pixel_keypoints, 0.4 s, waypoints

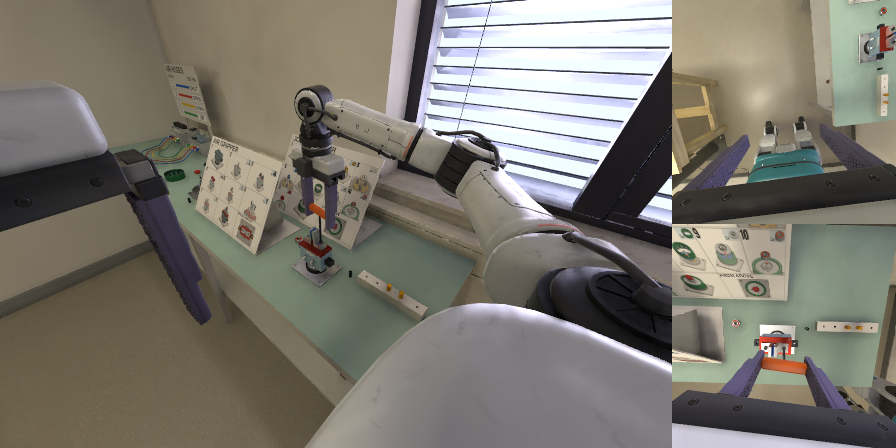R -41 -18 632, 0 82 58, 67 43 -61, 71. L -163 100 170, 0 82 58, 64 -44 63, 128. Base. Head -50 35. Camera 542, 0 -82 -57

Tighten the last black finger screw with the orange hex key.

R481421501485475509480502492 L115503500
